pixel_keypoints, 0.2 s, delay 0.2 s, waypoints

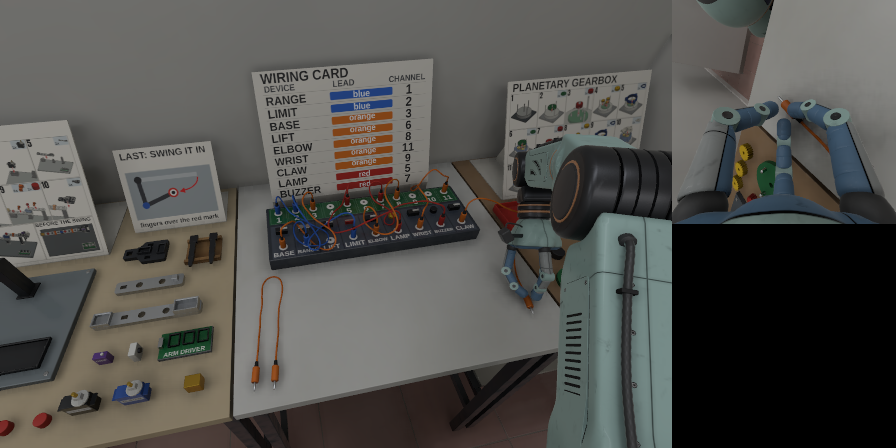R 398 139 660, -3 100 0, 3 0 100, 13, tips 0 -16 145, 12 7 144, -12 7 144. Base. Camera 598, 0 -70 -72

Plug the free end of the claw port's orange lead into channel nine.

R693521512697612504685605517t500497501i504503502m496503503 B499500500
